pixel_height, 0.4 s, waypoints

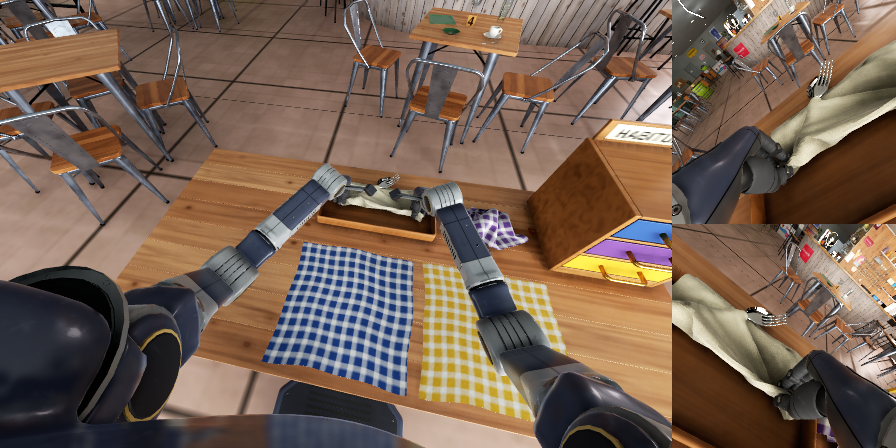R 251 634 494, 0 100 2, 20 -2 98, 0, tips 16 41 125, 22 53 126, 4 49 126, -13 46 122, -28 49 110. L 23 632 543, 1 100 3, -20 3 -98, 0, tips 18 -49 123, 24 -61 128, 5 -41 121, -12 -47 122, -27 -49 110. Base. Head 12 54. Camera 661, 0 81 58, 100 0 0

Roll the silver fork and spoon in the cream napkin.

R414216025498500500501t504537481i496478490m501490495r500501500l500500500 L341204025498500501500t502472484i494530488m500501500r500500500l500500500 B500500500 E499500
